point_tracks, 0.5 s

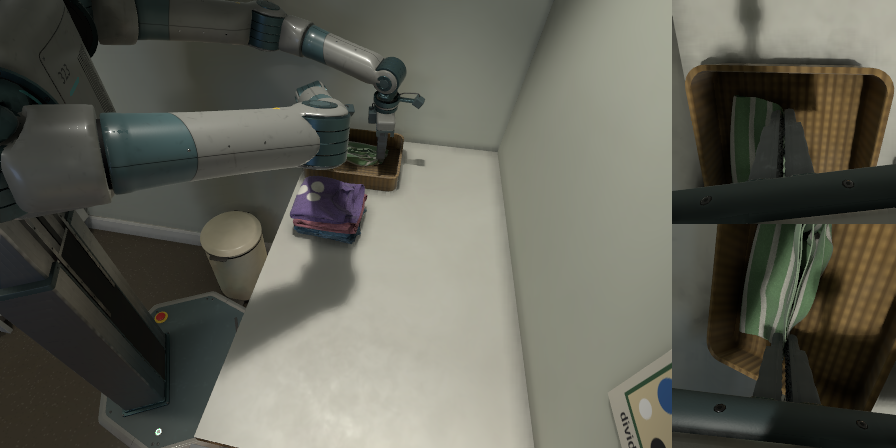R -26 -230 1183, 12 29 95, -10 96 -28, 5. L 135 -213 1163, 1 60 80, -4 80 -60, 4. Base. Camera 772, -1 -67 -74
0: (320.4, 127.6, 1.069)
1: (326.9, 144.4, 1.186)
2: (326.1, 151.7, 1.179)
10: (383.3, 120.3, 1.068)
11: (379.8, 155.4, 1.156)
12: (379.6, 150.0, 1.170)
base: (0.000, 0.000, 0.000)

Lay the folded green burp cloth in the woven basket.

0: (320.1, 132.2, 1.066)
1: (326.3, 150.7, 1.182)
2: (325.4, 157.7, 1.174)
10: (382.4, 126.2, 1.066)
11: (378.8, 161.6, 1.152)
12: (378.5, 156.9, 1.166)
base: (0.000, 0.000, 0.001)
